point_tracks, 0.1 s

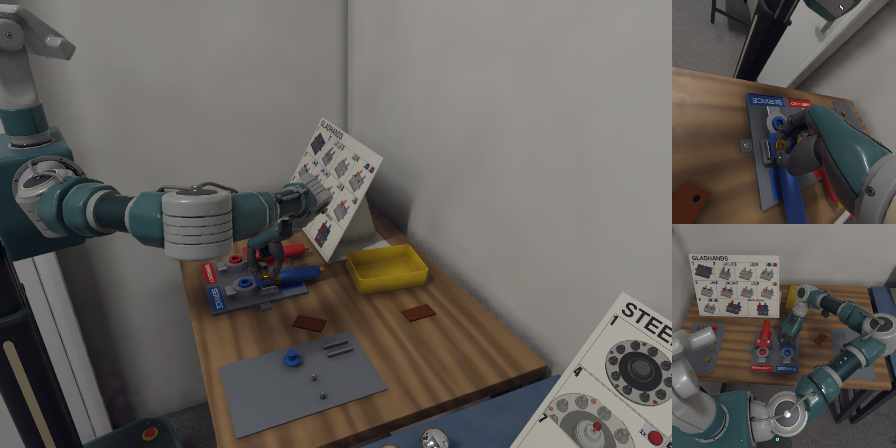R -154 112 1066, 2 89 45, -96 -11 24, 10, tips 12 35 123, 24 61 124, 5 59 124, -10 40 59, -21 40 54. Base. Camera 1530, -1 -89 -46
0: (262.3, 225.4, 1.012)
1: (273.1, 273.7, 1.062)
2: (260.6, 271.9, 1.070)
3: (0.012, 0.035, 0.123)
4: (0.024, 0.061, 0.124)
5: (0.005, 0.059, 0.124)
6: (-0.010, 0.040, 0.059)
7: (-0.021, 0.040, 0.054)
base: (0.000, 0.000, 0.000)

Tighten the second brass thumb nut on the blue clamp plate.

0: (262.1, 225.6, 1.010)
1: (269.1, 274.7, 1.058)
2: (263.6, 271.4, 1.071)
3: (0.019, 0.062, 0.111)
4: (0.021, 0.046, 0.119)
5: (0.005, 0.047, 0.118)
6: (-0.010, 0.041, 0.057)
7: (-0.021, 0.041, 0.052)
base: (0.000, 0.000, -0.001)
